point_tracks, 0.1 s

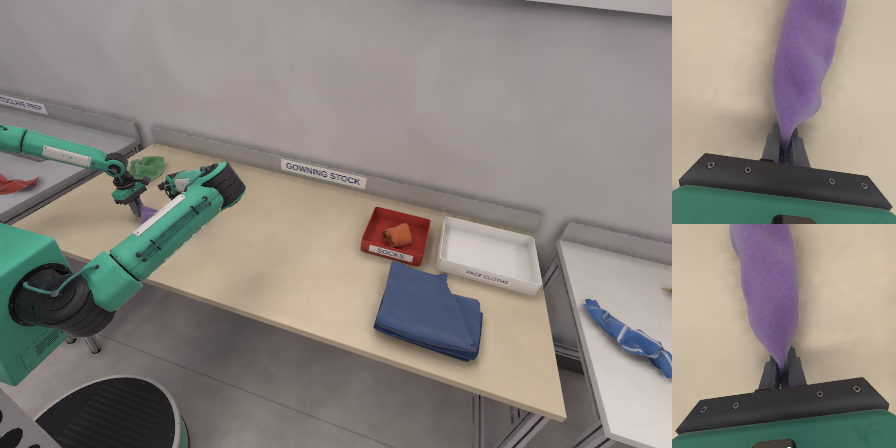R -572 10 1337, -21 72 66, 31 -59 75, 11. L -765 -44 1383, 8 80 60, -31 59 -74, 12. Base. Camera 901, 7 -78 -62
0: (180.9, 201.6, 1.257)
1: (180.7, 228.3, 1.325)
2: (185.9, 223.3, 1.348)
10: (125.7, 185.2, 1.311)
11: (136.2, 213.9, 1.371)
12: (142.0, 209.3, 1.395)
base: (0.000, 0.000, 0.000)

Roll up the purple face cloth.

0: (180.9, 199.2, 1.252)
1: (180.9, 225.8, 1.321)
2: (185.5, 221.5, 1.341)
10: (124.5, 183.2, 1.305)
11: (135.5, 211.8, 1.367)
12: (140.6, 207.9, 1.387)
